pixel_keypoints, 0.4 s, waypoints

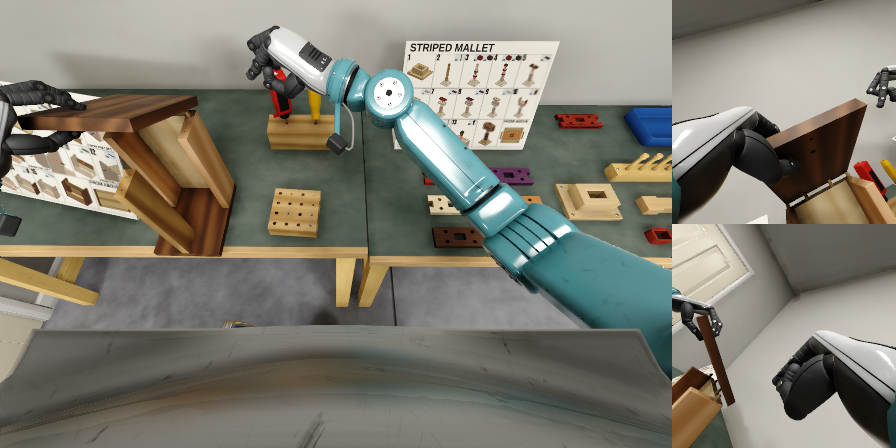R -132 -241 467, -79 -7 61, -46 -60 -66, 0, tips 21 44 80, 18 46 124, 6 44 74. L -397 -167 446, 46 -42 78, -2 87 49, 11, tips 17 -31 124, 21 -57 125, 5 -58 125. Base. Head 0 62. Camera 1479, 0 -47 -88

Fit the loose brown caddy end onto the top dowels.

R432273568385307541377292540t500500500i500502500m500500500 L135358501244348494239328506t508454473i498532480m500513494 B500500500
